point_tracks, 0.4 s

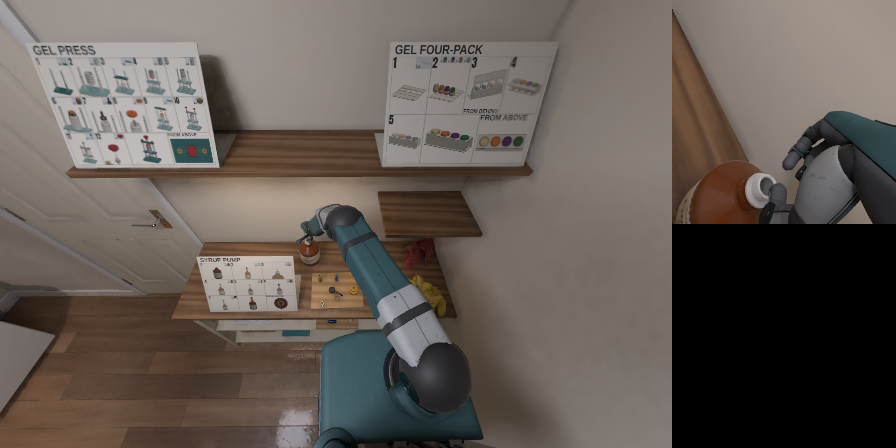R -141 69 1127, 0 63 78, -44 -70 57, 10, tips 18 29 107, 18 65 108, 7 43 74. Base. Camera 1912, 0 -63 -78
0: (304.5, 221.6, 1.034)
1: (308.2, 239.0, 1.118)
2: (306.0, 234.6, 1.135)
3: (0.018, 0.029, 0.107)
4: (0.018, 0.065, 0.108)
5: (0.007, 0.043, 0.074)
base: (0.000, 0.000, 0.000)

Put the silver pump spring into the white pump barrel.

0: (304.2, 218.6, 1.017)
1: (307.9, 236.5, 1.102)
2: (305.7, 232.1, 1.119)
4: (0.018, 0.065, 0.107)
5: (0.007, 0.044, 0.074)
